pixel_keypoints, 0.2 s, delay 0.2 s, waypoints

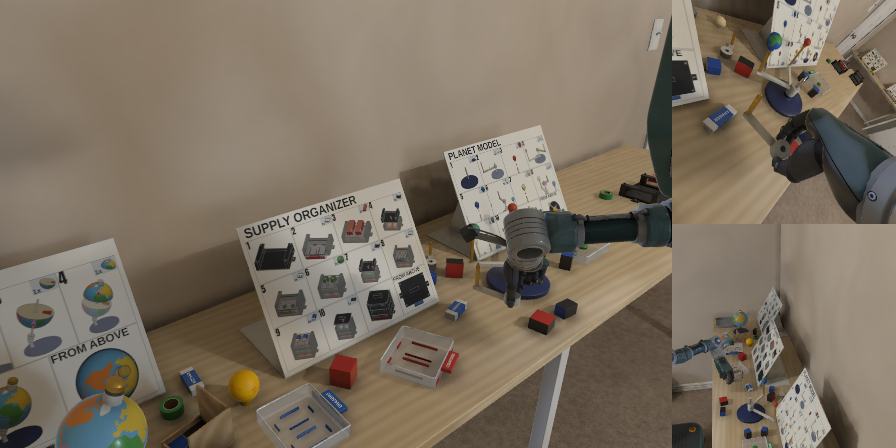R 361 148 1081, 2 90 44, 43 -40 81, 25, tips 15 28 124, 24 68 125, 6 68 125, -10 43 56, -22 42 51. Base. Camera 709, -2 -90 -44

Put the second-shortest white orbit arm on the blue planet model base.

R690479561681559564684550552t501513497i499494498m499493497r500500500l501498501 B500500500
